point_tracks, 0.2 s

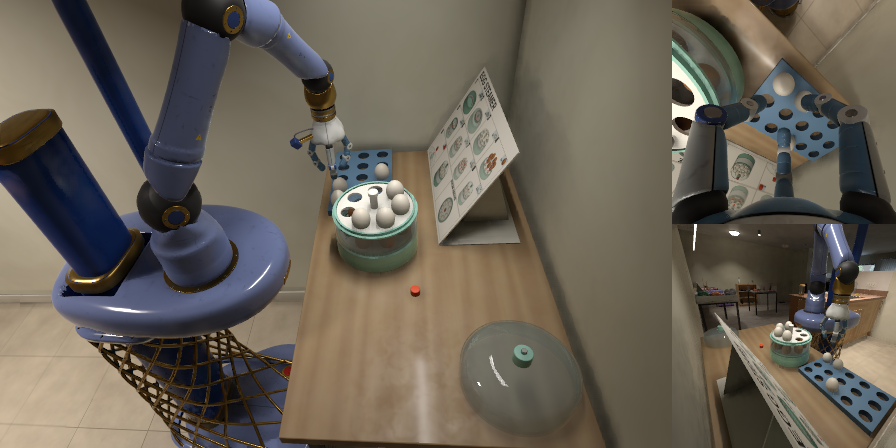R -9 -149 1116, 13 73 67, -9 -66 75, 46, tips 0 -31 147, 27 15 147, -27 15 147. Base. Camera 780, -13 -73 -67
0: (325.0, 126.2, 1.036)
1: (332.9, 173.6, 1.092)
2: (330.7, 159.6, 1.141)
3: (0.000, -0.031, 0.147)
4: (0.027, 0.015, 0.147)
5: (-0.027, 0.015, 0.147)
base: (0.000, 0.000, 0.000)

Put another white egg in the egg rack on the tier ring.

0: (326.0, 134.2, 1.051)
1: (333.8, 180.6, 1.107)
2: (331.6, 166.4, 1.156)
4: (0.026, 0.015, 0.147)
5: (-0.027, 0.016, 0.147)
